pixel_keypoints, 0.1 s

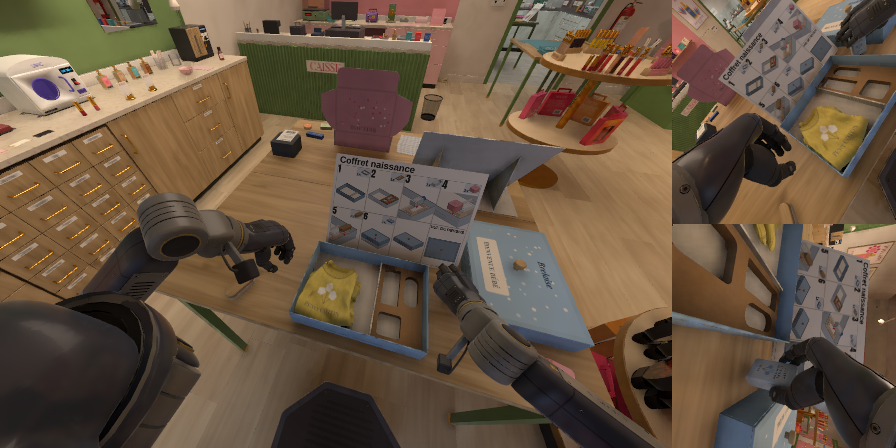R 306 175 572, 60 20 77, -53 -62 57, 40, tips 18 28 126, 23 83 128, 2 83 130, -12 106 120, -25 81 104. L -126 86 496, 0 67 74, -65 56 -51, 15, tips 15 -32 125, 21 -62 125, 4 -62 126, -13 -62 122, -28 -64 109. Base. Head 14 48. Camera 617, 0 -67 -74

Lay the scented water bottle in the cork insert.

R609602488626609497612588483t500507499i501497500m501496499r500500500l500500500 L430503500437563503448550496t500500500i500501501m500500500l500500500 B500500500
